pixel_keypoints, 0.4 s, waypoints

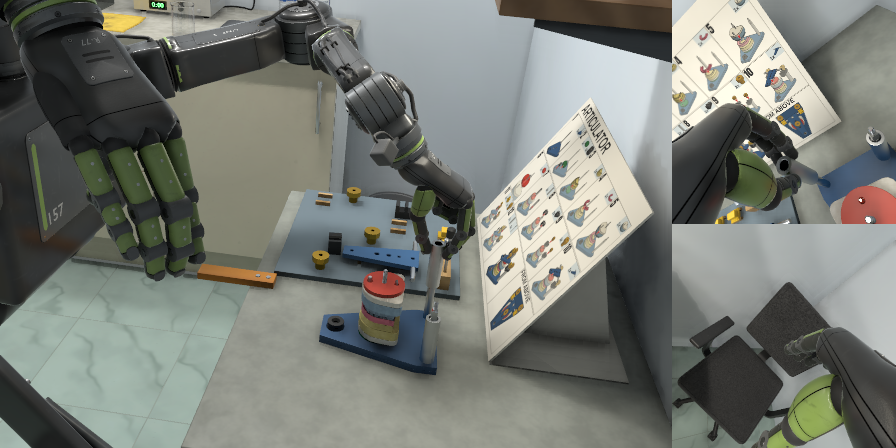R -146 -4 524, -7 87 49, 73 38 -57, 96, tips 15 -12 123, 21 106 124, 4 106 125, -13 107 122, -28 104 102. L 143 32 991, -5 88 47, -99 -10 8, 12, tips 15 -32 124, 24 -60 126, 6 -59 125, -10 -43 56, -22 -42 51. Base. Camera 645, 7 -87 -49

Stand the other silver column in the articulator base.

R292255501 L607456522589566520603569521t501489497i499506498m500506498r500500500l501500500 B500500500
